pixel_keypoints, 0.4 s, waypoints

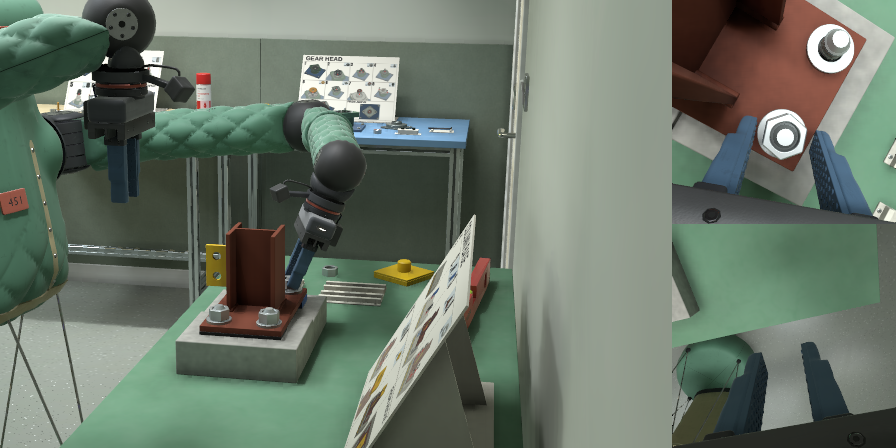R -267 -43 1249, -2 97 25, -15 24 -96, 28. L -74 91 1698, -39 90 18, -15 -25 96, 43. Camera 602, 2 -97 -24

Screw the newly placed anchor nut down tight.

R286307500 L482482505453571499462585503
